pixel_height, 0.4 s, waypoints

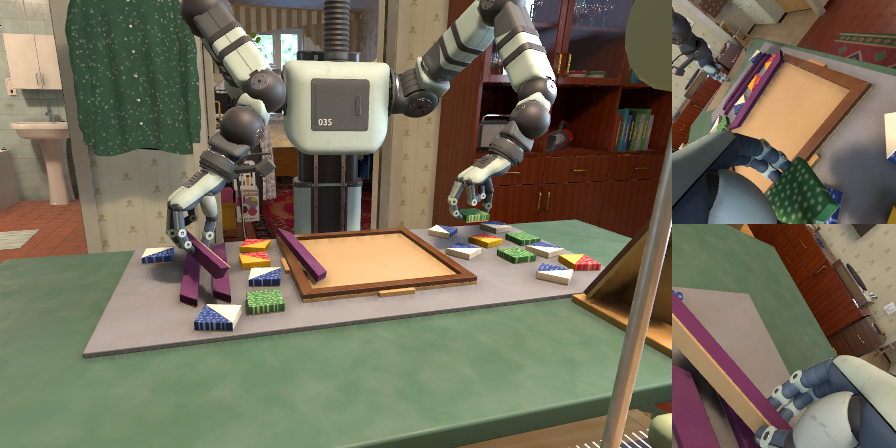R -220 225 654, 2 100 0, -81 1 -58, 9, tips 13 27 104, 20 49 105, 5 49 105, -9 36 47. L 265 211 822, 0 100 0, 97 0 26, 45, tips 13 -9 104, 20 -67 105, 5 -67 105, -8 -36 47. Base. Camera 297, 0 28 96, 100 -1 0

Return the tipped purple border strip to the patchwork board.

R135264058500537501491t502515495i498493497m500492496r500500500 L469212086500500500485t501482497i499510499m500509498r500500500 B500500500
